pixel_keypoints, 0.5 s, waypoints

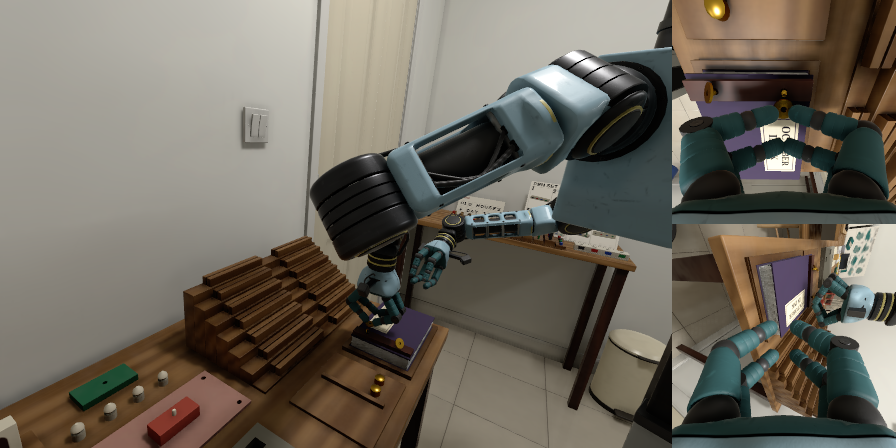R 225 146 862, -60 60 -53, -23 -77 -60, 12, tips 18 -14 131, 19 14 131, -19 14 131, -19 -14 131. L 82 216 706, -8 96 28, -85 -22 47, 8, tips 19 11 111, 19 -12 109, -19 -7 107, -19 6 108. Base. Camera 454, 8 -96 -28

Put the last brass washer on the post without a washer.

R602537500583587503582572497t500499499i500500500m500500500r500500500 L540576487528649485537654490t500496498i500506497m500502499r500498499 B500500500
